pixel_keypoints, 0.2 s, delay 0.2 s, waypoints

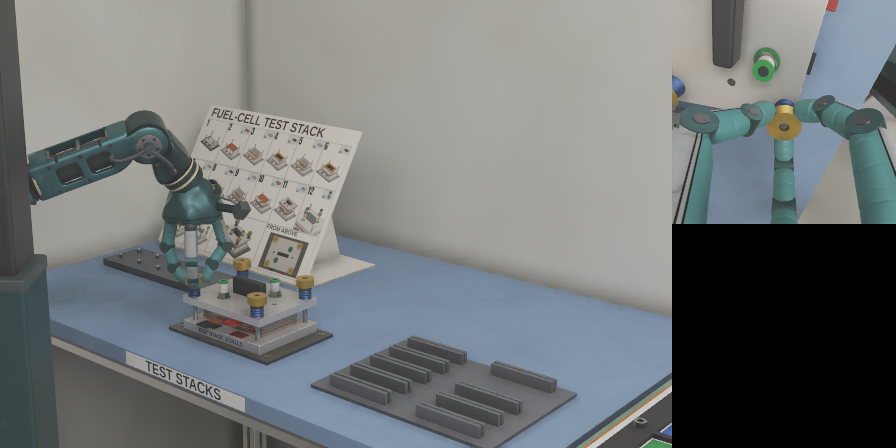R -221 83 1720, 0 96 28, -85 15 -50, 21, tips 0 -17 150, 15 9 151, -19 11 152. Base. Camera 641, 0 -96 -27

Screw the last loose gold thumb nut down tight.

R356466501368573499349578502t500500500i500500500m501500500 B500500500
